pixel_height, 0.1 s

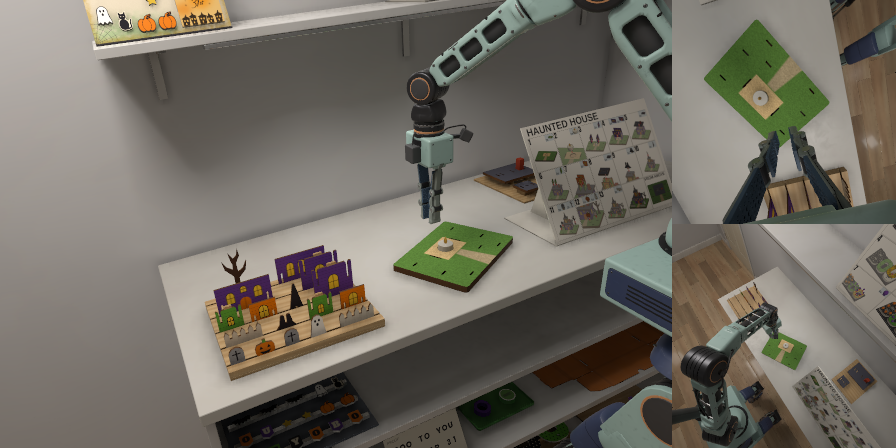R 164 499 1041, 0 100 0, 40 0 -92, 20. Base. Camera 650, -4 44 90, 100 10 0

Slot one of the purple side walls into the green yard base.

R429211151500500500500 B500515500
